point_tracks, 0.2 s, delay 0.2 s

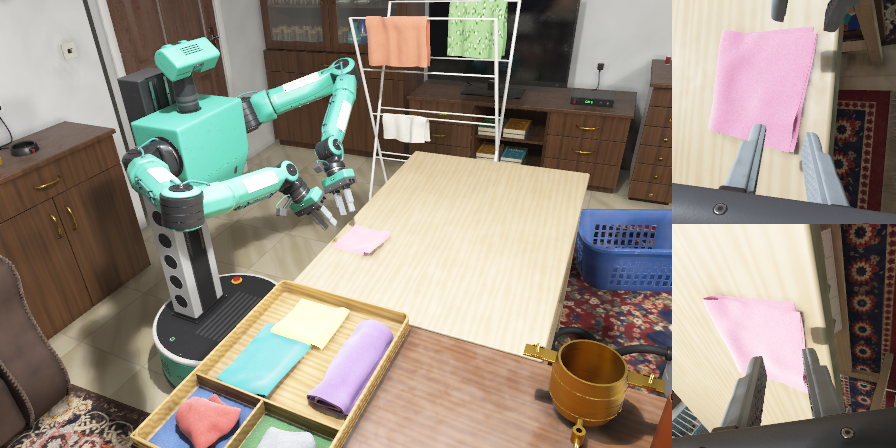R -23 0 1625, 64 68 34, -67 28 69, 30. L 36 -46 1701, 28 95 -11, -67 28 69, 30. Base. Camera 1668, -7 -86 -51
0: (301.6, 195.6, 1.584)
1: (333.0, 220.6, 1.608)
2: (322.3, 225.2, 1.643)
10: (335.7, 173.7, 1.715)
11: (340.9, 211.1, 1.719)
12: (351.6, 206.4, 1.684)
base: (0.000, 0.000, 0.000)

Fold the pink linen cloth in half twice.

0: (305.8, 193.1, 1.580)
1: (335.8, 219.8, 1.606)
2: (324.6, 223.8, 1.640)
10: (333.6, 173.2, 1.721)
11: (339.6, 210.4, 1.723)
12: (350.1, 205.4, 1.689)
